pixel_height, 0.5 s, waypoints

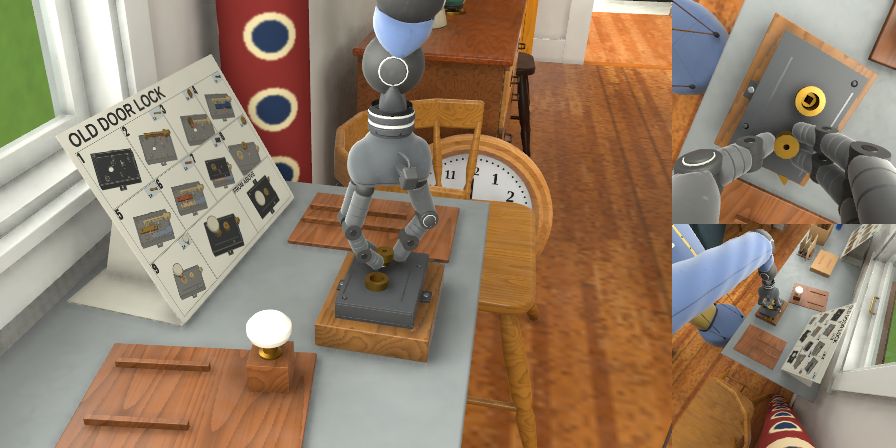R 70 492 838, 0 100 -1, -98 0 -19, 16, tips 0 -20 177, 15 18 177, -15 18 177. Base. Camera 580, 0 47 88, 100 0 0

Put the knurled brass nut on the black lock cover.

R385247089500427500514t500493500i500510501m500506500 B500500500
